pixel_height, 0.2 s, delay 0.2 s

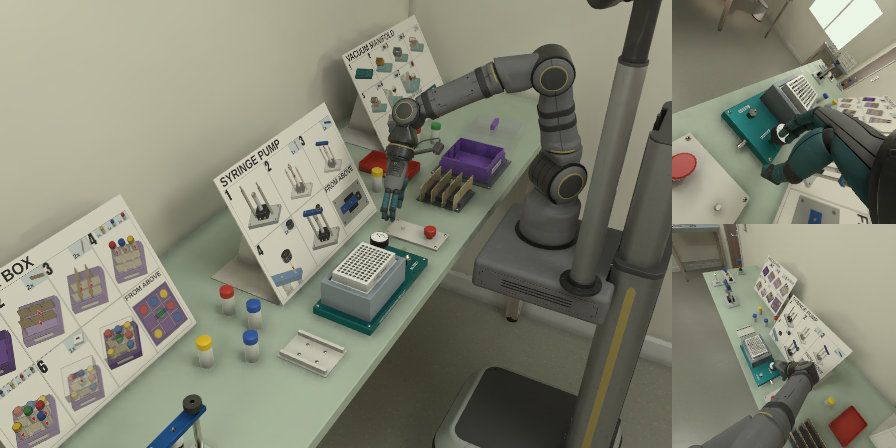R 126 872 1340, 0 100 0, -41 1 -91, 44, tips 13 11 104, 18 68 105, 4 68 105. Base. Camera 974, 0 56 83, 100 1 0

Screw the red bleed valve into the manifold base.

R420211086500455500501t500501500i500500500m500501500 B500500500
